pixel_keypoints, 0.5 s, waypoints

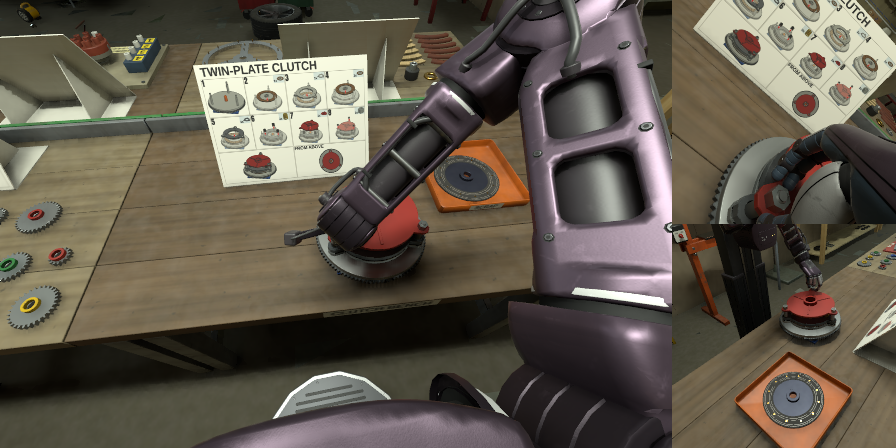R -4 18 544, 0 58 82, -8 -81 58, 27, tips 13 19 104, 20 59 105, 5 59 105, -8 34 55, -18 33 50. Base. Head -10 55. Camera 1429, 0 -57 -82

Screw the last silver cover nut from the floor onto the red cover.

R497452501510520512487505489t500500500i500501500m500501500r500500499l500500500
